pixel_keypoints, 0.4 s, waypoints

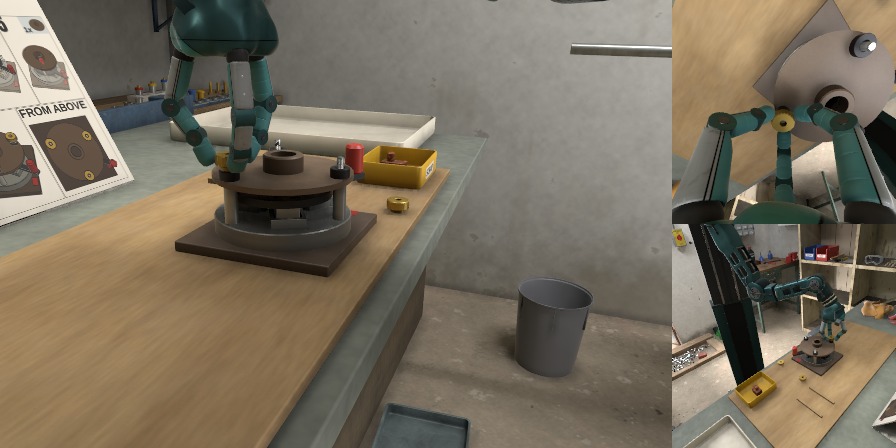R -105 -72 554, -2 94 33, 100 5 -7, 27, tips 0 -22 153, 19 11 152, -19 11 153. Base. Camera 237, 2 -94 -34

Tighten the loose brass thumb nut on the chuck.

R388201499382390506406394491t500502499i496498500m503499499 B500500500
